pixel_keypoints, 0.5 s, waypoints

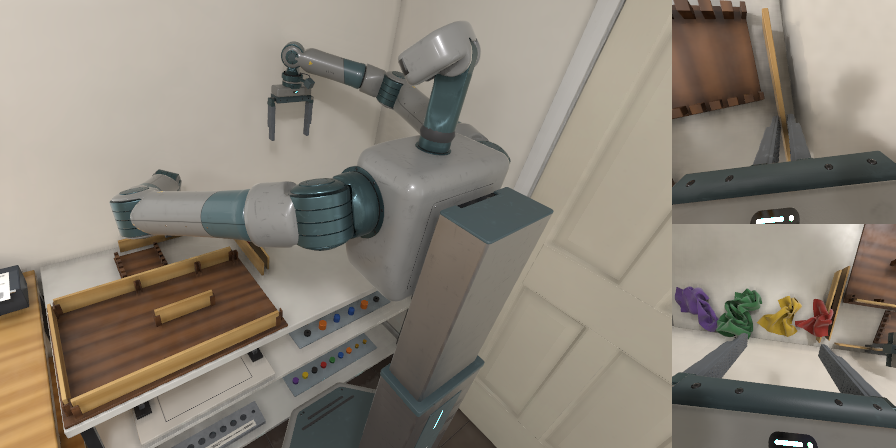R -164 -317 1297, -12 82 56, -80 25 -54, 128. L -599 26 1307, -33 58 74, -50 -77 39, 14. Base. Camera 855, 12 -82 -56

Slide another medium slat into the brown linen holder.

R455313500470361500434369500 L331481497331508496333516499 B500500500
